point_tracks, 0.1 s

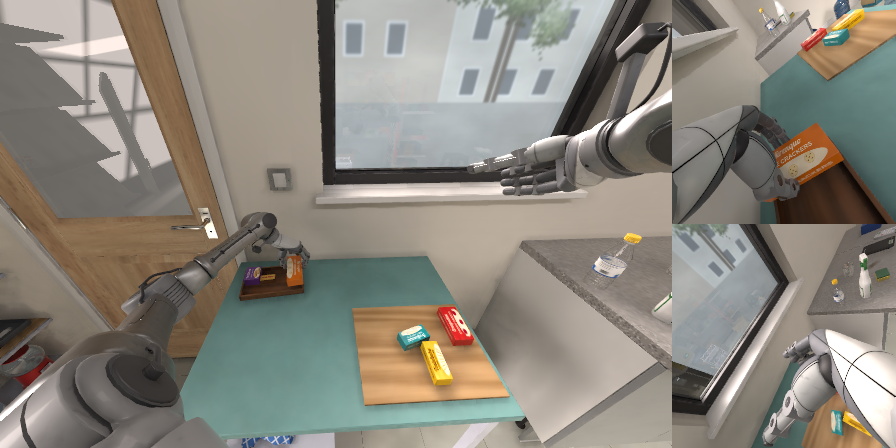R 280 -94 397, -53 -1 85, 85 7 53, 104, tips 9 -10 133, 25 112 135, 7 113 135, -11 113 131. L -165 165 891, 2 82 57, -98 12 -13, 53, tips 13 -15 134, 26 -85 135, 7 -85 135, -12 -47 60. Base. Camera 692, 0 -85 -52
0: (596.3, 152.4, 0.295)
1: (475.4, 162.4, 0.364)
2: (508.6, 176.3, 0.429)
3: (0.009, -0.010, 0.133)
4: (0.025, 0.112, 0.135)
5: (0.007, 0.113, 0.135)
6: (-0.011, 0.113, 0.131)
10: (289.2, 241.0, 0.822)
11: (284.1, 265.8, 0.886)
12: (302.7, 263.1, 0.895)
13: (0.013, -0.015, 0.134)
14: (0.026, -0.085, 0.135)
15: (0.007, -0.085, 0.135)
16: (-0.012, -0.047, 0.060)
base: (0.000, 0.000, 0.000)

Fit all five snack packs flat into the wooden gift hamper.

0: (596.6, 152.4, 0.295)
1: (475.5, 162.4, 0.364)
2: (508.7, 176.3, 0.429)
10: (287.3, 242.8, 0.835)
11: (284.0, 266.8, 0.899)
12: (298.7, 264.9, 0.907)
13: (0.013, -0.028, 0.132)
14: (0.026, -0.078, 0.134)
15: (0.006, -0.079, 0.134)
16: (-0.011, -0.046, 0.060)
